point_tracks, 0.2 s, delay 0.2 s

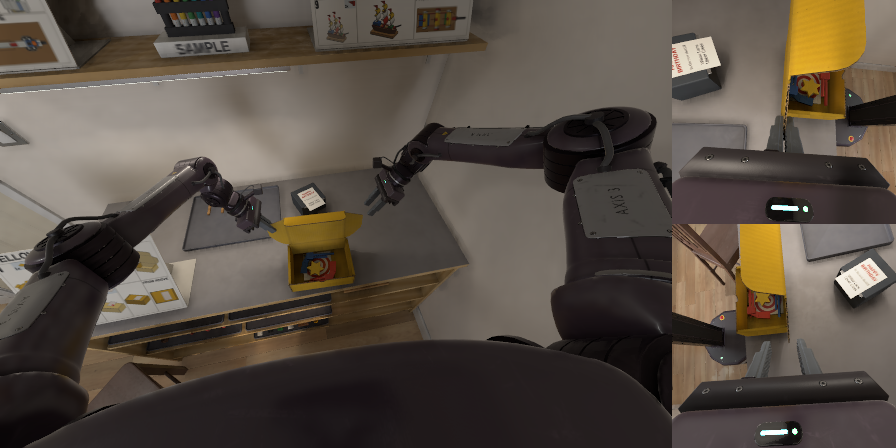R 112 -56 741, -52 61 60, -14 -76 64, 36. L -218 15 763, 53 49 69, 14 75 -64, 3. Base. Head -9 54. Camera 1612, 0 -58 -82
0: (393.4, 180.0, 0.669)
1: (371.0, 212.4, 0.723)
2: (366.9, 200.3, 0.759)
10: (242.4, 208.4, 0.680)
11: (271.0, 229.8, 0.756)
12: (271.3, 224.8, 0.770)
base: (0.000, 0.000, 0.000)
head: (-0.150, 0.950)

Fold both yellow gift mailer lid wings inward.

0: (391.4, 182.3, 0.675)
1: (369.3, 214.2, 0.730)
2: (365.4, 202.2, 0.766)
10: (242.5, 208.6, 0.681)
11: (271.1, 230.1, 0.756)
12: (271.4, 224.7, 0.772)
